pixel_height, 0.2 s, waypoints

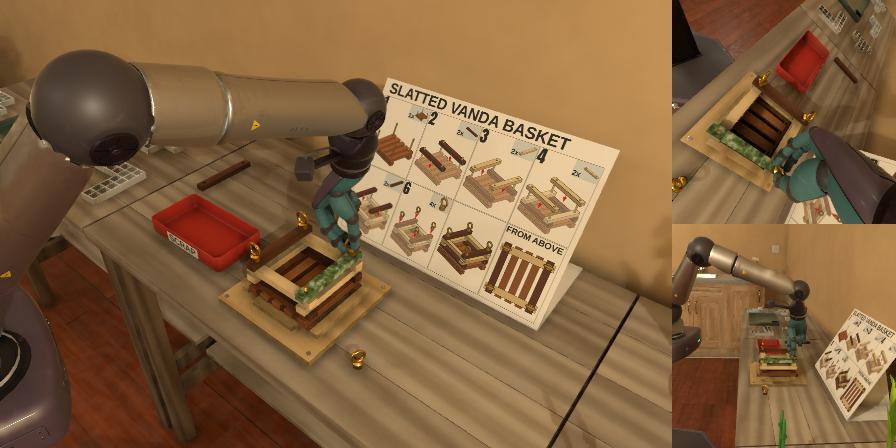R 20 559 675, 37 89 -26, -65 45 61, 5, tips 16 39 123, 24 59 125, 6 60 124, -10 43 56, -22 42 51. Base. Camera 672, 0 61 79, 100 1 0

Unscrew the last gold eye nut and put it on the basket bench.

R350242114499427500495t498514495i499493498m500494498r500500500l501500500 B500500500
